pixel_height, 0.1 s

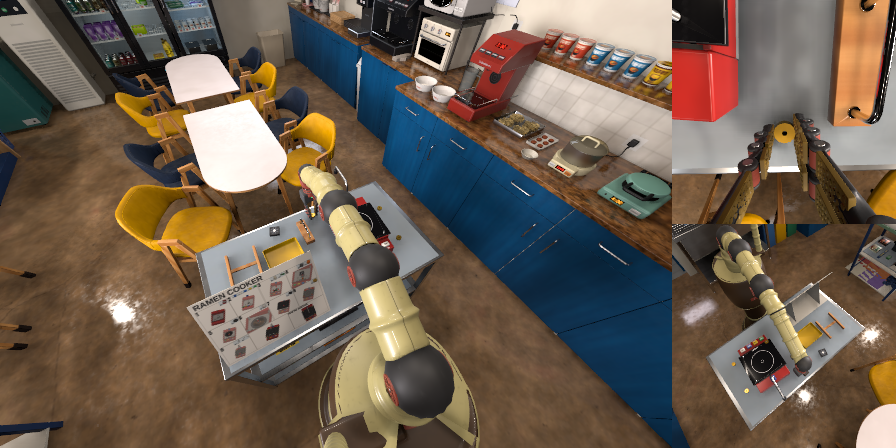R -120 987 804, 1 100 -1, -87 0 -50, 24. Base. Head -19 53. Camera 1013, 0 80 60, 100 0 0

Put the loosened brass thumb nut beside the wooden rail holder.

R312213024501500501520
